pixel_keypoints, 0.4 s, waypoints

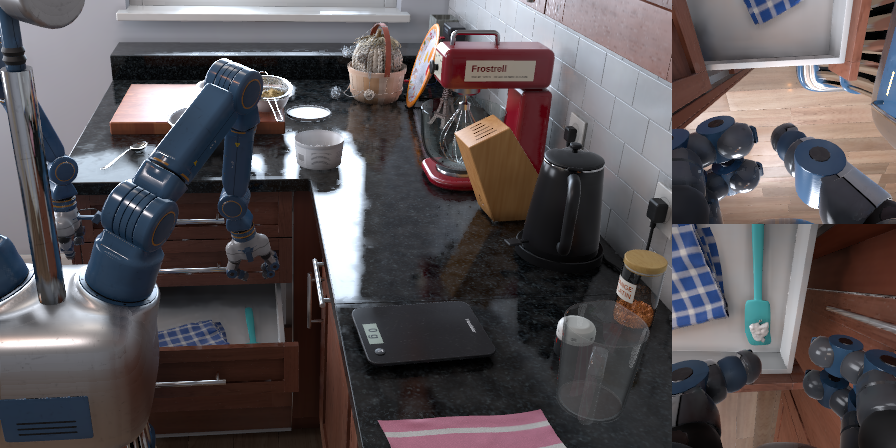R -204 122 1912, 17 81 56, 96 -25 8, 32, tips 0 -28 108, 15 27 109, -15 26 109. L -646 65 1844, -3 90 44, 11 44 -89, 7, tips 0 2 115, 15 -28 96, -15 -28 95. Camera 1664, 3 -90 -44

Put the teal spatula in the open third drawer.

R409495489408558489431549490t500500500i500499499m500501500 L229472500234543498237534502t500500500i500500500m500501500
